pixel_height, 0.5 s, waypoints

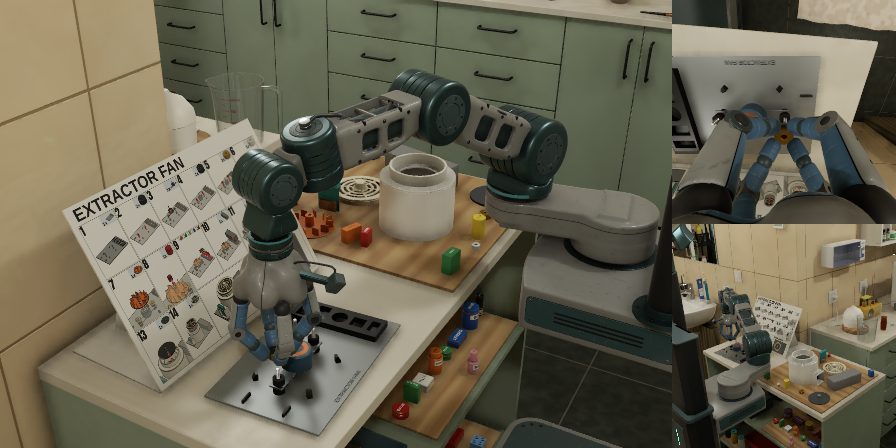R -95 712 952, 0 100 0, -95 0 -31, 19, tips 0 -18 156, 18 0 157, 0 19 157, -19 0 157. Base. Camera 797, -1 47 88, 100 1 0

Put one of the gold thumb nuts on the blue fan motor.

R277350080500500500486t500509496i482501490m499483491r518501490 B500500500
